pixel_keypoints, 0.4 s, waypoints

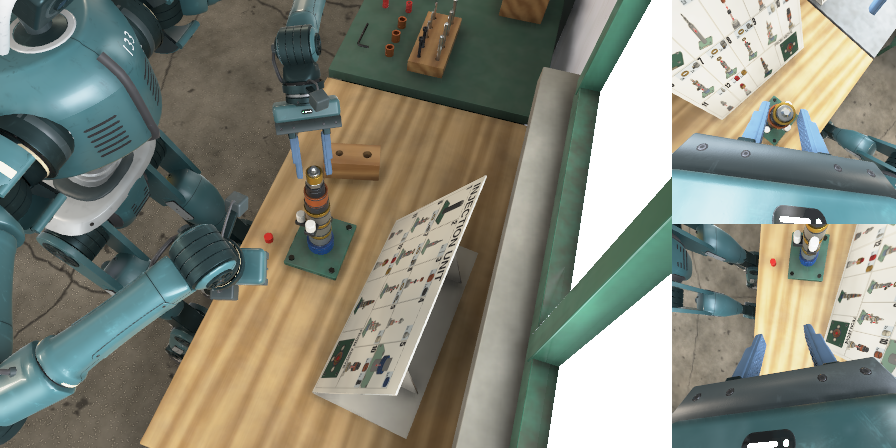R -149 77 823, 3 19 98, 100 1 -3, 54. L -39 -97 938, 11 91 39, -99 14 -6, 40. Base. Camera 1032, -2 -51 -86

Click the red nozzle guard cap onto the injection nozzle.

R386560500 L459281495450387496484382495 B500500500
